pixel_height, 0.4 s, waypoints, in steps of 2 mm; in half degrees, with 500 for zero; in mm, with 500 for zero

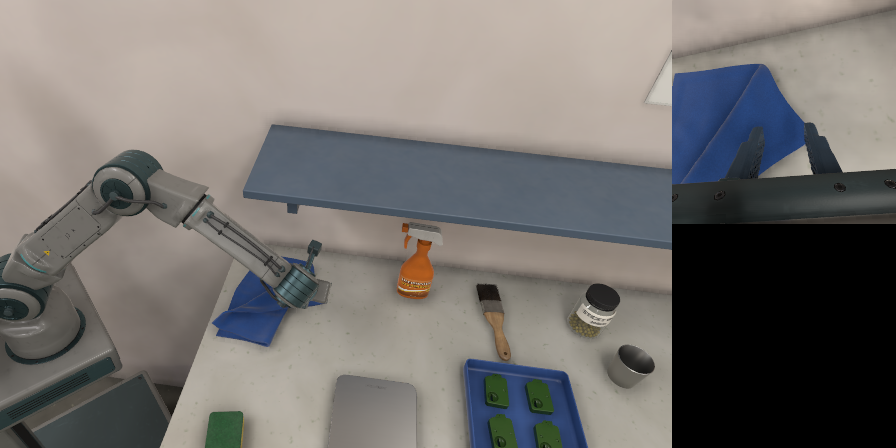R -12 872 744, 11 77 63, 97 4 -23, 40. Camera 1811, 4 67 75, 100 -6 0

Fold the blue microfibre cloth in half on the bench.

R320293448
